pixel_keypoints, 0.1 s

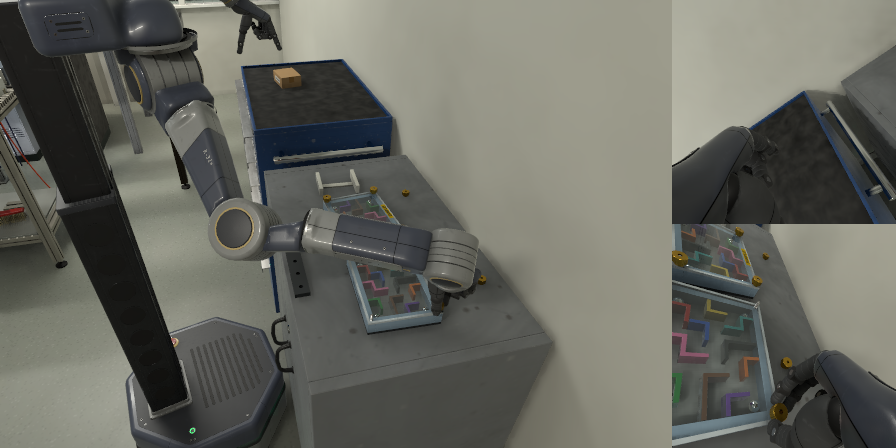R 190 146 793, 0 80 60, 43 -54 72, 13, tips 15 31 124, 24 59 125, 6 60 125, -10 40 65, -21 40 59. L -221 -511 1252, 0 80 60, -94 20 -27, 71, tips 15 12 123, 15 -104 124, 6 -44 74, -10 -41 66, -21 -39 60. Base. Camera 643, 0 -80 -60

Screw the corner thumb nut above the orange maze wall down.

R612543499600623506602612493t502516495i498492498m499491496r500500497l501500497 L419169500409239501438235499t500500501i500498500m500500500r500500500l500500500 B500500500
